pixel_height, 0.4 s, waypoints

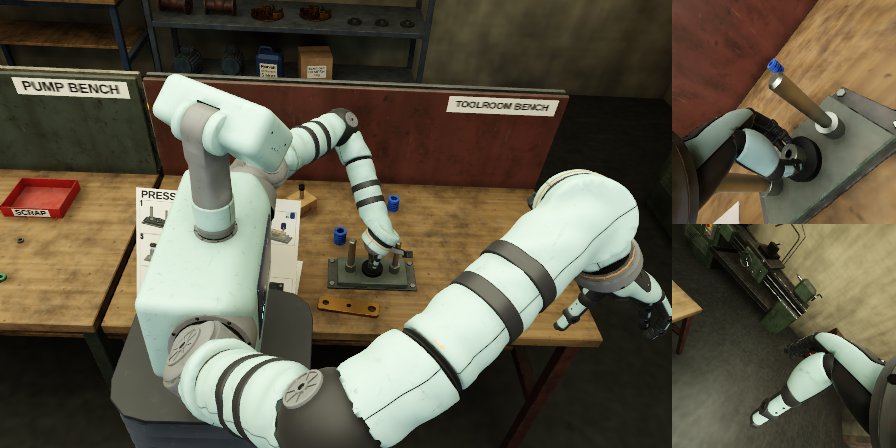R 333 468 361, 0 100 0, 100 0 0, 81, tips 13 -10 103, 18 89 104, 3 90 105. L 153 1023 989, -4 100 -3, -1 -3 -100, 21, tips 13 -21 104, 18 -54 105, 4 -55 105. Base. Camera 1083, 3 67 74, 100 -4 0

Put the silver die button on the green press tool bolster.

R604324616 L373262053500500500485t501484495i499509497m501505498 B500500500
